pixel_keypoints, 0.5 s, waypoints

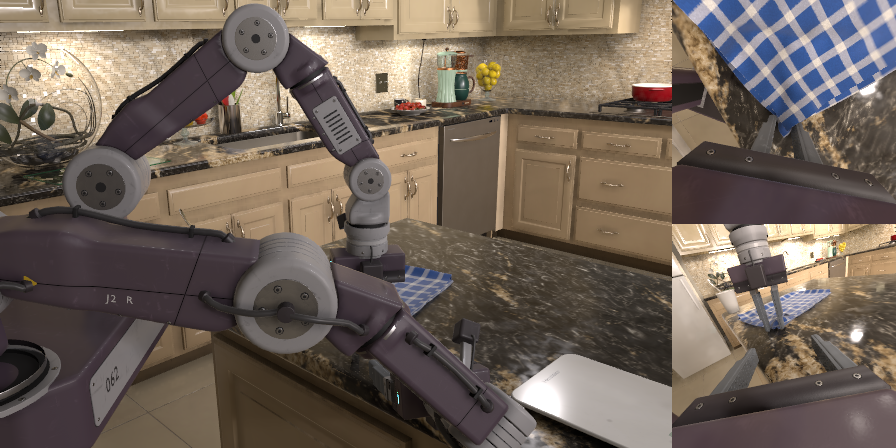R 102 198 893, -20 -2 98, 98 -9 20, 88. L 50 179 1029, 1 96 28, 99 -6 14, 27. Camera 480, -3 -96 -28

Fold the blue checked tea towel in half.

R603744500 L527559502538662501516665503
